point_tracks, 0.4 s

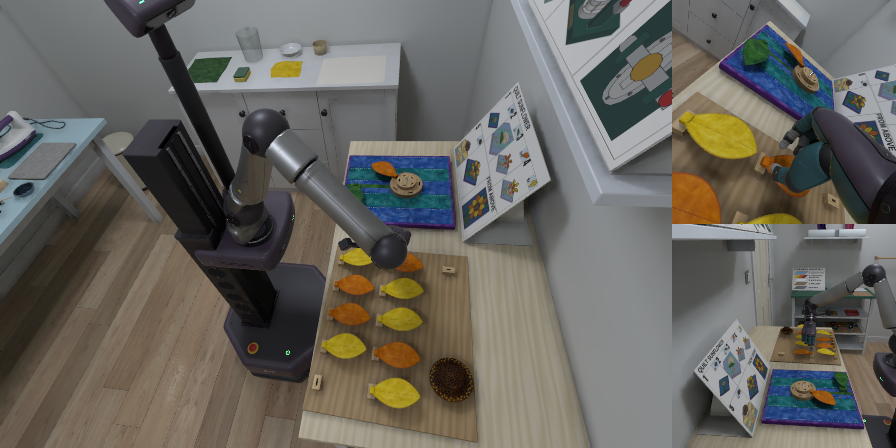R 142 81 955, 12 58 81, 20 -81 55, 12, tips 15 28 124, 15 66 126, 7 43 74, -10 40 66, -22 39 60. Base. Camera 883, -11 -62 -78
0: (386.9, 228.1, 0.858)
1: (386.1, 257.8, 0.947)
2: (387.5, 247.8, 0.964)
3: (0.015, 0.028, 0.124)
4: (0.015, 0.066, 0.126)
5: (0.007, 0.043, 0.074)
6: (-0.010, 0.040, 0.066)
7: (-0.022, 0.039, 0.060)
base: (0.000, 0.000, 0.000)

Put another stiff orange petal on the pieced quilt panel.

0: (386.9, 229.7, 0.864)
1: (386.2, 259.2, 0.952)
2: (387.5, 249.2, 0.969)
6: (-0.010, 0.041, 0.066)
7: (-0.021, 0.039, 0.059)
